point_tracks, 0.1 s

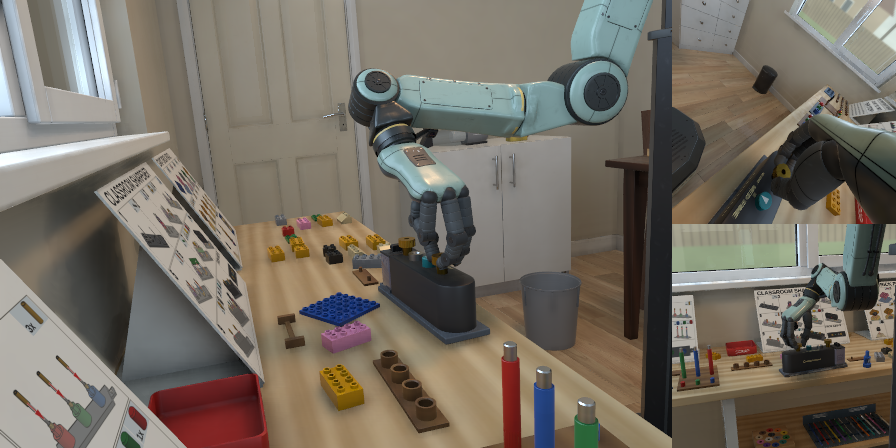R 152 42 760, 10 97 21, 45 14 -88, 17, tips 20 39 148, 31 74 149, 8 75 149, -13 52 68. Base. Camera 325, -9 -97 -21
0: (435.1, 170.0, 0.735)
1: (432.1, 249.9, 0.776)
2: (447.9, 254.8, 0.744)
3: (0.020, 0.039, 0.148)
4: (0.031, 0.074, 0.149)
5: (0.008, 0.075, 0.149)
6: (-0.013, 0.052, 0.068)
base: (0.000, 0.000, 0.000)

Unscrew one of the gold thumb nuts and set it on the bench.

0: (435.0, 169.4, 0.734)
1: (435.0, 250.3, 0.769)
2: (444.3, 253.3, 0.750)
3: (0.020, 0.056, 0.142)
4: (0.030, 0.066, 0.147)
5: (0.008, 0.067, 0.146)
6: (-0.013, 0.052, 0.067)
